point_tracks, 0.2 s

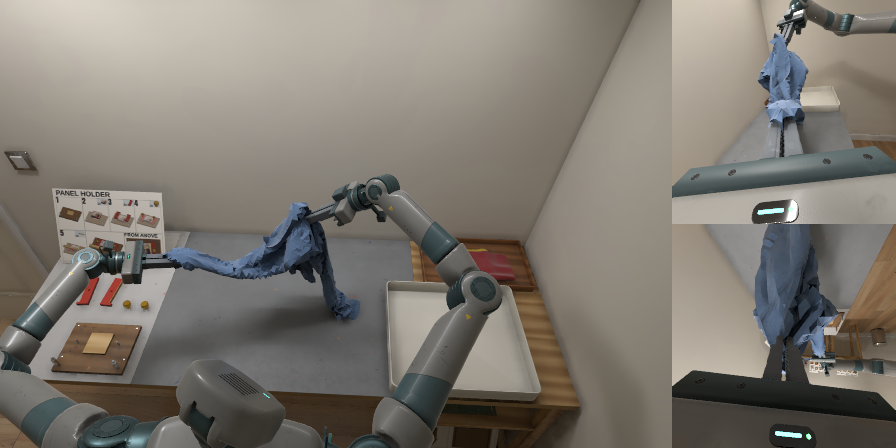R -70 -19 1268, -73 26 63, -35 65 -67, 6. L -450 107 1304, 96 -2 29, 22 69 -69, 3. Base. Camera 1349, 2 -71 -70
0: (341.3, 204.4, 1.192)
1: (312.6, 213.6, 1.277)
2: (309.2, 219.4, 1.259)
10: (140.7, 260.7, 1.270)
11: (184.2, 261.8, 1.296)
12: (184.4, 256.1, 1.312)
base: (0.000, 0.000, 0.000)

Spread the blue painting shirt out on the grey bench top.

0: (341.4, 204.3, 1.191)
1: (312.2, 214.2, 1.274)
2: (309.6, 218.6, 1.261)
10: (140.7, 260.7, 1.269)
11: (184.2, 261.7, 1.296)
12: (184.3, 256.3, 1.311)
